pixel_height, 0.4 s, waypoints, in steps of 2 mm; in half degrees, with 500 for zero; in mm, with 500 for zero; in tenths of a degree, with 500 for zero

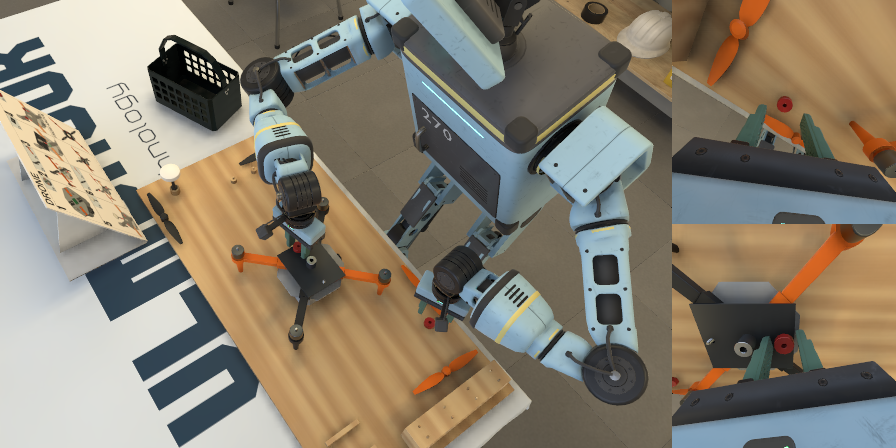R -9 1094 652, 0 100 -1, -75 1 66, 34. L 296 1129 513, 0 100 1, -87 0 48, 48. Base. Camera 1946, 6 83 55, 100 -7 0

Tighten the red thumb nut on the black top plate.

R298246425501397500499 L434313409500500500500 B500500500
